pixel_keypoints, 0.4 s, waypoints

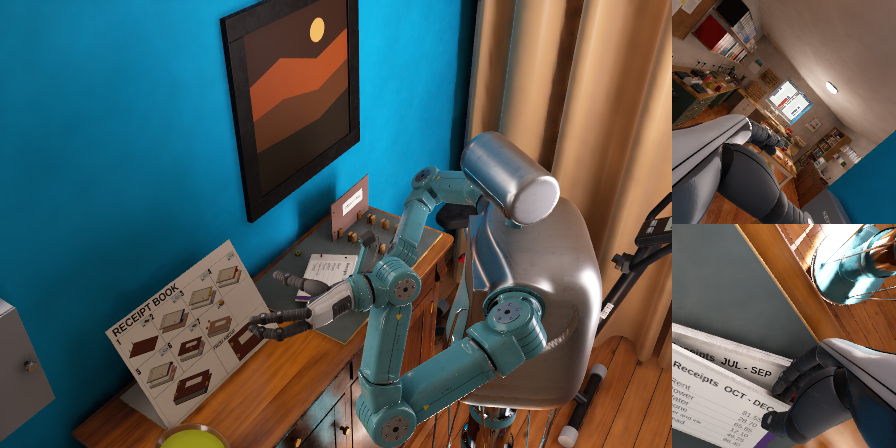R 46 185 1895, -86 9 49, 30 88 37, 24, tips 15 27 125, 22 65 125, 6 66 126. L -111 123 1072, -97 -12 21, 24 -58 78, 96, tips 15 12 123, 21 -106 124, 4 -106 125. Base. Camera 1339, -3 -81 -59

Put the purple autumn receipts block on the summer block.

R562607451523606460530630458t500497500i499505500m498504499 L502626500 B500500500
